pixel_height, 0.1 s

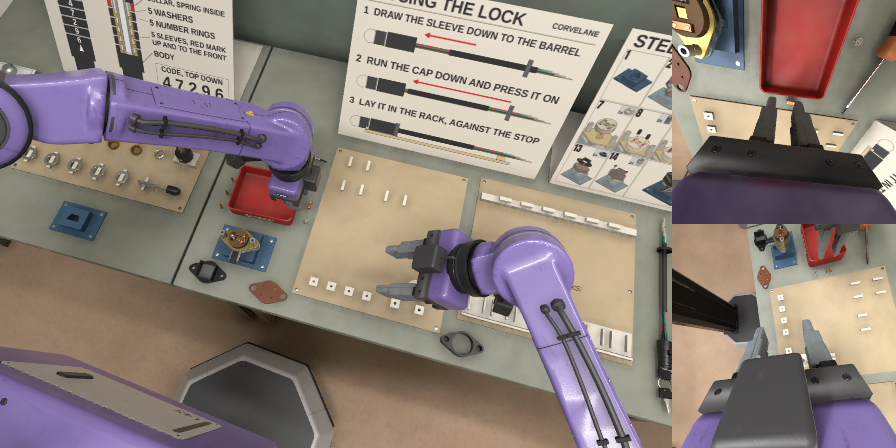R 82 610 163, -62 77 18, 27 0 96, 51. L -75 720 335, 0 100 1, 28 -1 96, 23. Base. Camera 787, 0 93 36, 100 0 0

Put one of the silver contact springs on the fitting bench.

R391270177500500500500 L271205089499500500491 B500500500
